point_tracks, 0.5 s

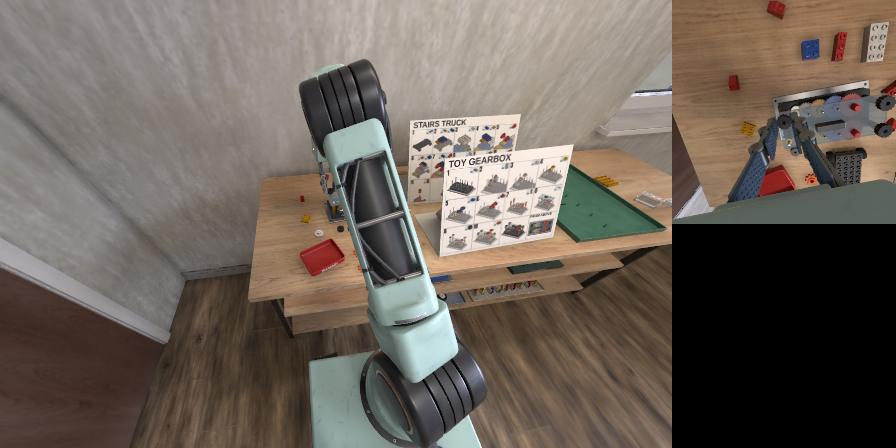R -21 -132 789, 0 67 75, 94 -24 22, 23. Base. Head -8 48. Camera 603, 0 -67 -74
0: (328.3, 155.0, 0.700)
1: (323.1, 186.7, 0.784)
2: (334.8, 184.2, 0.794)
base: (0.000, 0.000, 0.000)
head: (-0.138, 0.836)

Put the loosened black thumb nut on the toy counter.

0: (328.3, 154.8, 0.699)
1: (325.2, 186.6, 0.783)
2: (332.7, 183.8, 0.794)
head: (-0.136, 0.834)
